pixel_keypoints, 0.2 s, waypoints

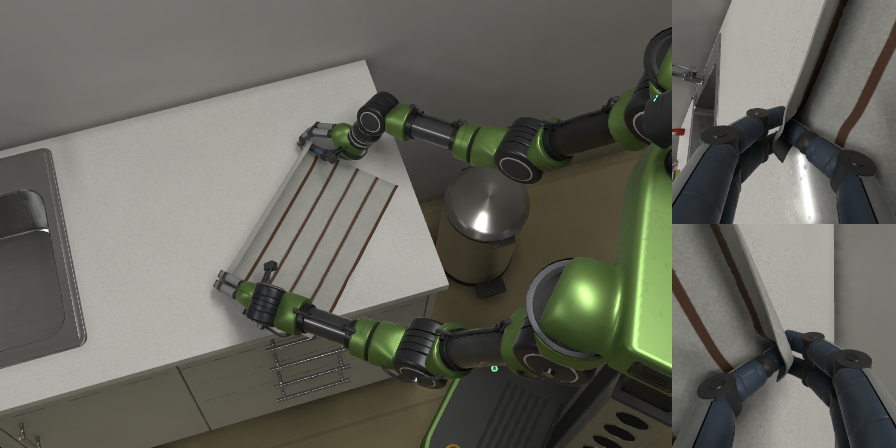R -67 -188 2214, -82 -3 57, -34 -78 -53, 0, tips 0 -3 146, 12 6 148, -12 4 147. L -241 124 2069, -67 -27 69, 59 38 72, 0, tips 0 6 146, 12 -4 148, -12 -2 147. Camera 1951, -1 -43 -90

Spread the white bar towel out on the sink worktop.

R519376494478383494475372494t500523486i500481490m500483491 L428613492397589493391584493t500478487i500520490m500518491
